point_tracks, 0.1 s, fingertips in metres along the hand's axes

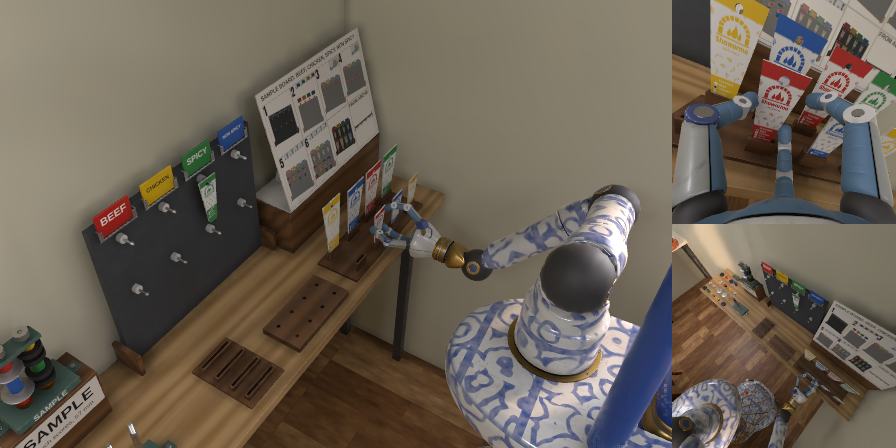R 117 -3 1540, -84 -39 39, 54 -46 70, 51, tips 0 -39 147, 32 18 147, -21 13 147. Base. Camera 1088, 0 -76 -65
0: (425.7, 241.4, 1.493)
1: (375.4, 228.6, 1.515)
2: (389.3, 215.4, 1.564)
3 thumb: (0.000, -0.039, 0.147)
4 index: (0.032, 0.018, 0.147)
5 middle: (-0.021, 0.013, 0.147)
base: (0.000, 0.000, 0.000)

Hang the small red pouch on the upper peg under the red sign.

0: (425.7, 241.4, 1.493)
1: (372.5, 231.3, 1.505)
2: (391.9, 212.9, 1.574)
3 thumb: (0.000, -0.043, 0.146)
4 index: (0.038, 0.021, 0.147)
5 middle: (-0.047, 0.027, 0.144)
